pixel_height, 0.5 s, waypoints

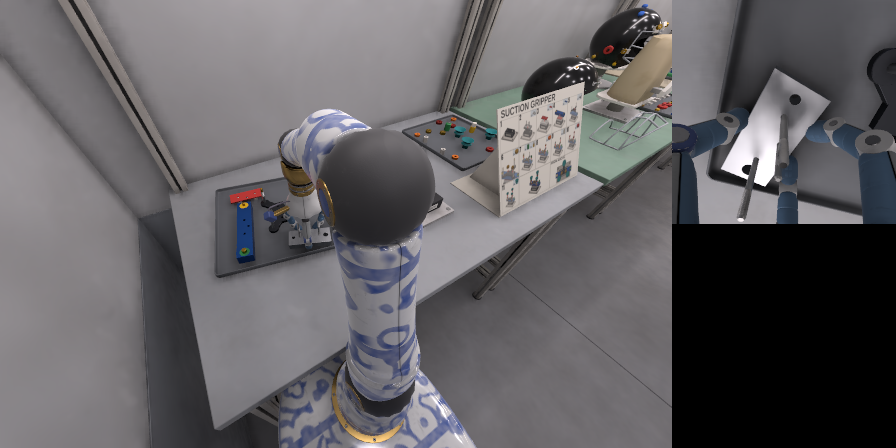R -77 510 446, 0 100 0, -14 0 99, 49, tips 0 -42 147, 21 18 144, -21 17 144. Base. Head -30 47. Camera 532, 0 73 68, 100 0 0

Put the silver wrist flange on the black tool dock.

R306229030500500500485t500528493i499479495m501478495 B500500500
